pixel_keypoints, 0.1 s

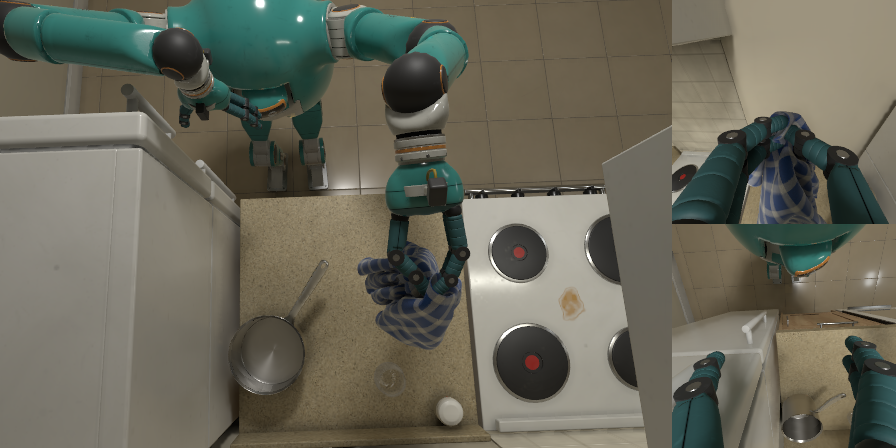R -234 -210 875, 1 19 98, 100 -4 0, 126, tips 0 -75 146, 12 74 147, -12 74 147. L 116 72 522, 11 99 13, -99 10 7, 0, tips 0 8 146, 12 -3 146, -12 -5 147. Camera 1152, -1 -19 -98

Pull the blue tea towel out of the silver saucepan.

R366302500 L586440499t500471482i500521488m500524486
